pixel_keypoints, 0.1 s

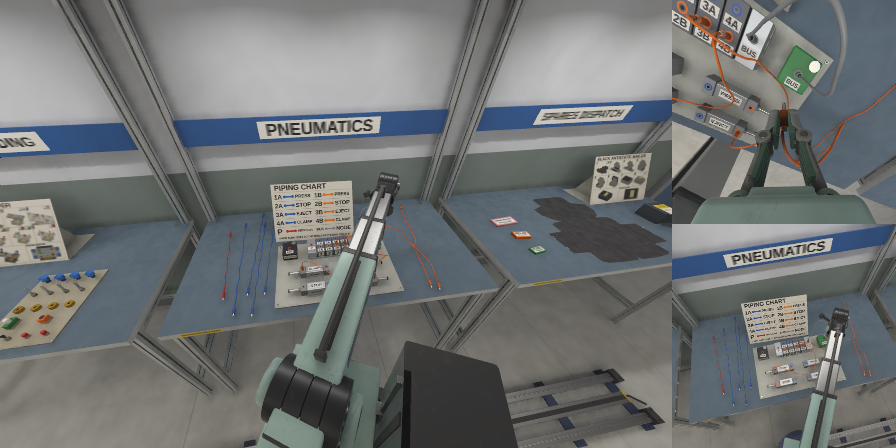R 189 6 1015, -4 73 69, 75 -44 50, 10. Base. Camera 852, 0 -76 -65

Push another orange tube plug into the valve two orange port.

R523469495523506486526503480
